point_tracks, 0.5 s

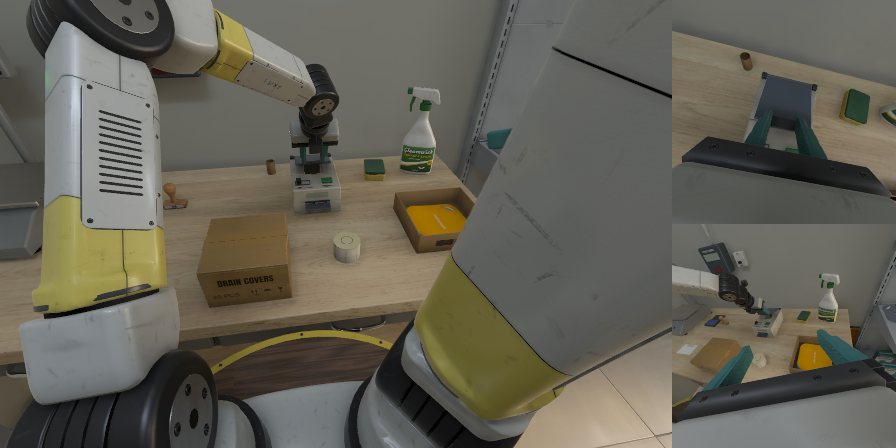R 276 -138 456, -46 -12 88, 85 -34 40, 110. L -62 -181 851, -9 28 95, 99 -9 12, 40. Camera 514, 0 -79 -62
0: (628.9, 113.5, 0.351)
1: (494.4, 139.3, 0.430)
2: (549.1, 119.9, 0.482)
10: (313.3, 132.0, 0.737)
11: (323.1, 156.0, 0.855)
12: (301.2, 157.4, 0.848)

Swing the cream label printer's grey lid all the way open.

0: (628.8, 113.6, 0.351)
1: (494.4, 139.4, 0.431)
2: (549.0, 119.8, 0.482)
10: (310.8, 102.0, 0.735)
11: (319.9, 127.4, 0.855)
12: (299.5, 128.5, 0.849)
